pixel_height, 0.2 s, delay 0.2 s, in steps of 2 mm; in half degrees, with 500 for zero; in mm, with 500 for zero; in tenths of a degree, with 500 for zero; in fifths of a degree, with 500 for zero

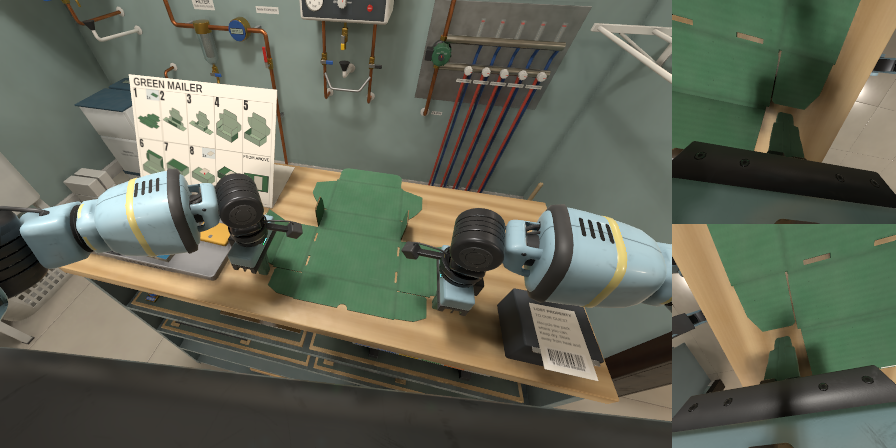R 209 527 250, 0 100 0, 22 0 98, 0. L -161 528 332, 0 100 0, -22 0 -98, 0. Base. Head 6 49. Camera 1413, 0 75 66, 100 0 0

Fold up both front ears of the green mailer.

R429305434500500500501 L268272434500500500501 B500500500
